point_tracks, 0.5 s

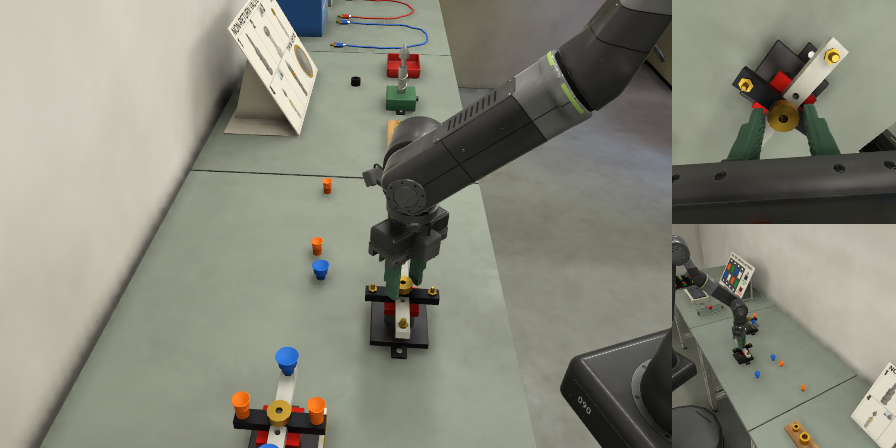R 102 88 830, 0 79 61, 78 -38 50, 38. Base. Camera 1522, 0 -79 -61
0: (409.9, 218.3, 0.756)
1: (389.0, 290.6, 0.815)
2: (416.7, 273.7, 0.844)
base: (0.000, 0.000, 0.000)

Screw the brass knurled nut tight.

0: (409.4, 218.0, 0.756)
1: (395.8, 294.2, 0.809)
2: (409.7, 270.1, 0.850)
